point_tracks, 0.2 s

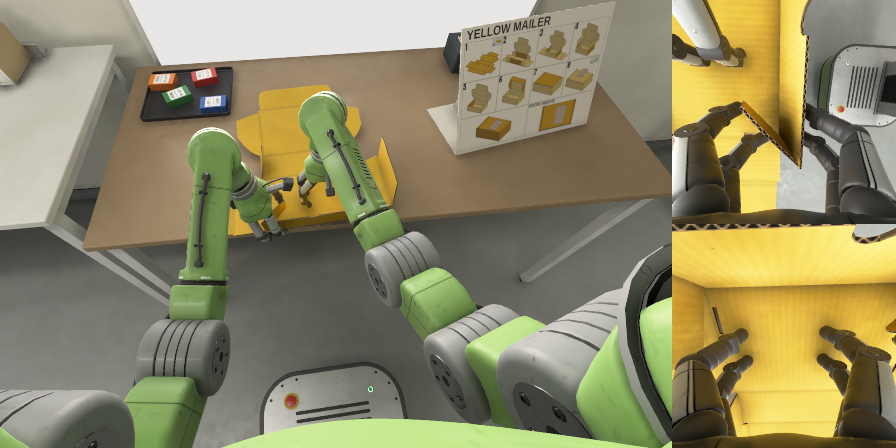R -23 -73 815, 0 49 87, -99 14 -8, 79, tips 18 -47 146, 18 48 146, -18 48 147, -18 -47 147. L -139 -1 750, 24 45 86, 16 85 -49, 60, tips 19 23 146, 18 -52 147, -18 -23 147, -18 23 147. Base. Camera 1427, 0 -50 -87
0: (324.5, 162.4, 0.710)
1: (345.2, 191.2, 0.819)
2: (306.1, 196.5, 0.811)
3: (0.018, -0.047, 0.146)
4: (0.018, 0.048, 0.146)
5: (-0.018, 0.048, 0.147)
6: (-0.018, -0.047, 0.147)
10: (250.5, 195.3, 0.647)
11: (275.9, 237.9, 0.730)
12: (273.4, 208.2, 0.770)
13: (0.019, 0.023, 0.146)
14: (0.018, -0.052, 0.147)
15: (-0.018, -0.023, 0.147)
16: (-0.018, 0.023, 0.147)
base: (0.000, 0.000, 0.000)

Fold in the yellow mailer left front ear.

0: (325.5, 166.5, 0.722)
1: (345.9, 194.9, 0.830)
2: (307.3, 200.1, 0.822)
4: (0.018, 0.048, 0.148)
5: (-0.018, 0.049, 0.147)
6: (-0.018, -0.050, 0.148)
10: (252.1, 194.3, 0.650)
11: (277.1, 235.4, 0.735)
12: (274.8, 208.7, 0.771)
13: (0.019, 0.022, 0.145)
14: (0.018, -0.045, 0.147)
15: (-0.018, -0.019, 0.145)
16: (-0.018, 0.019, 0.145)
